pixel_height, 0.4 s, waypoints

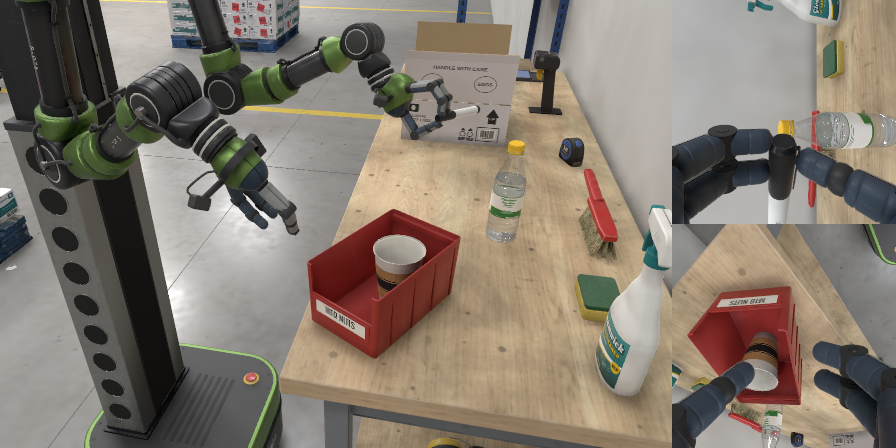R -90 424 696, 40 89 21, -69 14 71, 44, tips 0 -31 145, 12 30 147, -12 30 146. L 213 392 1026, 78 25 -57, -22 97 12, 15, tips 0 16 128, 12 -16 130, -12 -15 130. Camera 642, 0 53 85, 100 1 0

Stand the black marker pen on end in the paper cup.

R277219219500500500501t500500500i500500500m500500500 L443138267438493541486t500493497i500506497m500506497
